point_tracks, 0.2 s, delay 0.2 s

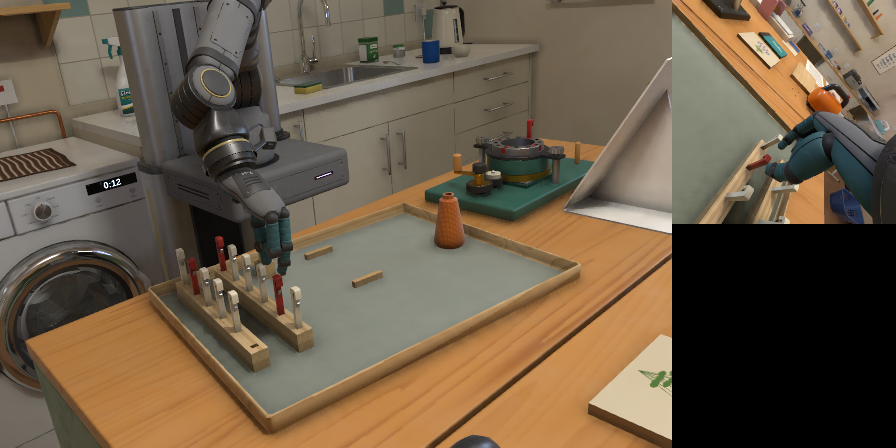R -75 44 734, 9 93 37, 56 26 -79, 14, tips 12 21 105, 13 58 106, 6 37 62. Base. Camera 1264, -9 -93 -36
0: (259.3, 164.1, 0.690)
1: (266.2, 255.5, 0.747)
2: (279.8, 264.0, 0.721)
3: (0.012, 0.021, 0.105)
4: (0.013, 0.058, 0.106)
5: (0.006, 0.037, 0.062)
base: (0.000, 0.000, 0.000)

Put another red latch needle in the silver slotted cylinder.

0: (259.8, 165.5, 0.691)
1: (266.6, 256.9, 0.748)
2: (280.0, 265.3, 0.721)
3: (0.012, 0.022, 0.105)
5: (0.005, 0.037, 0.061)
